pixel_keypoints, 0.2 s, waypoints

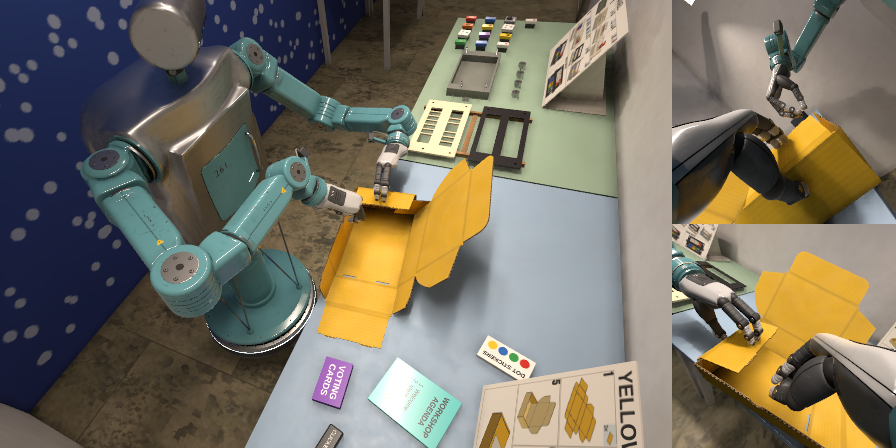R 31 -23 934, 12 36 93, 97 17 -20, 3, tips 16 35 124, 21 51 126, 5 54 126. L 124 -79 1018, -8 97 21, 29 -18 94, 66, tips 14 -7 124, 21 -87 125, 3 -89 126. Base. Camera 1590, -11 -65 -75

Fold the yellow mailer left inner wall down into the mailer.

R514430470513467474531470465t500488501i499515500m500513500 L550386501548452498543457505t501500500i500499500m500504499 B500500500
